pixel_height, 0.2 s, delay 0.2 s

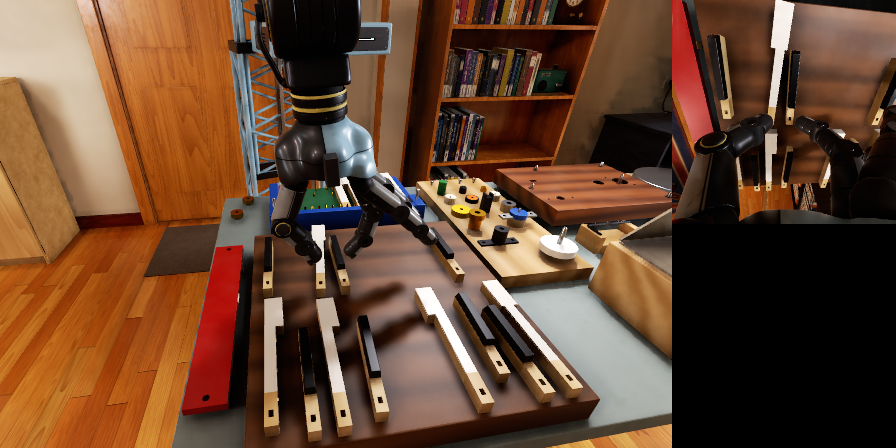R -2 272 402, 8 100 3, 98 -8 17, 29, tips 0 -27 176, 30 125 157, 0 25 178, -30 125 157. Camera 337, 1 51 86, 100 -1 0

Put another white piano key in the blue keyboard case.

R329289057499500500501t500500500i500500500m500500500r500500500
